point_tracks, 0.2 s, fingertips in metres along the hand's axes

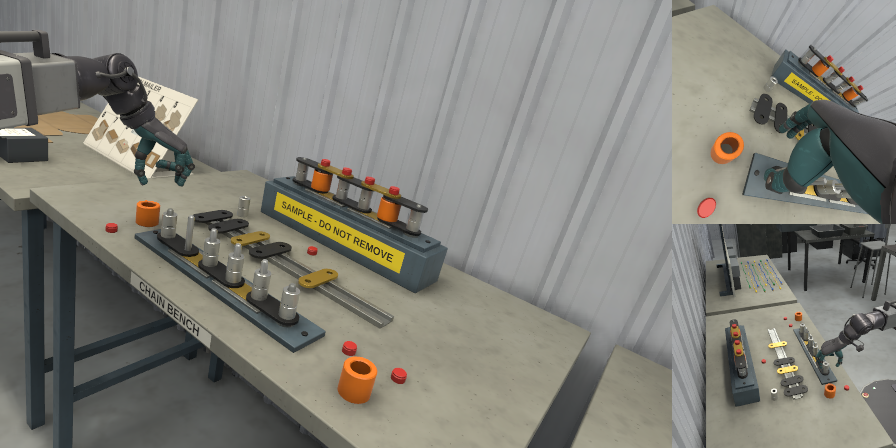R -367 -95 996, -21 92 34, 79 -4 61, 58, tips 15 11 122, 24 84 123, 6 84 123, -8 31 78, -18 32 71. Base. Camera 1311, 21 -91 -35
0: (166.4, 121.5, 0.956)
1: (142.0, 177.5, 0.972)
2: (179.8, 178.0, 1.020)
3 thumb: (0.015, 0.011, 0.122)
4 index: (0.024, 0.084, 0.123)
5 middle: (0.006, 0.084, 0.123)
6 ring: (-0.008, 0.031, 0.078)
7 little: (-0.018, 0.032, 0.071)
base: (0.000, 0.000, 0.000)

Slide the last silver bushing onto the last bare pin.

0: (166.5, 121.6, 0.955)
1: (141.9, 177.5, 0.972)
2: (180.0, 178.1, 1.020)
4 index: (0.023, 0.085, 0.123)
5 middle: (0.006, 0.085, 0.123)
7 little: (-0.018, 0.032, 0.070)
base: (-0.001, 0.020, 0.000)
